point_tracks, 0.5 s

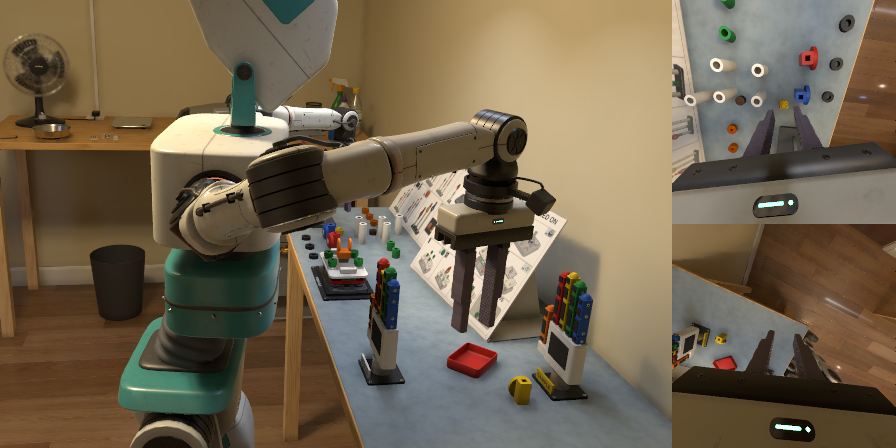R 191 132 993, -5 94 32, -89 10 -44, 36. L 13 -47 2062, -5 95 32, -90 10 -42, 36. Base. Camera 1553, 5 -95 -32
0: (482.7, 237.1, 0.954)
1: (488.4, 314.8, 1.005)
2: (456.1, 321.1, 0.981)
10: (341.6, 166.5, 2.023)
11: (330.6, 207.6, 2.050)
12: (347.9, 206.0, 2.074)
base: (0.000, 0.000, 0.000)

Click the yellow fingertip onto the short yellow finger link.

0: (482.5, 237.1, 0.954)
1: (488.4, 314.8, 1.005)
2: (456.0, 321.1, 0.981)
10: (341.5, 177.5, 2.035)
11: (332.0, 218.1, 2.064)
12: (346.4, 216.6, 2.084)
